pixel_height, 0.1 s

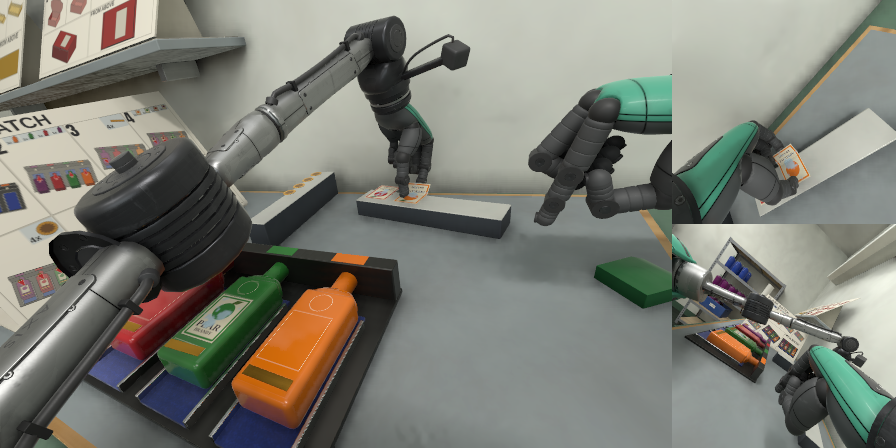R 155 136 236, -52 82 24, -74 -57 35, 0, tips 21 44 80, 18 48 125, 6 44 75, -10 40 67, -22 39 60. L 91 198 495, -19 96 -23, -60 -30 -75, 20, tips 15 -23 124, 15 -72 125, 6 -43 73, -9 -40 66, -21 -39 59. Base. Head 29 7. Camera 252, -8 44 90, 98 18 0

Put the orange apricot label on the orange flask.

R551211115t500501500i500500500m500499500r500500501l500500500 L411186053500500500501t500498500i500502500m499500501r500500500l500500501 B500500500
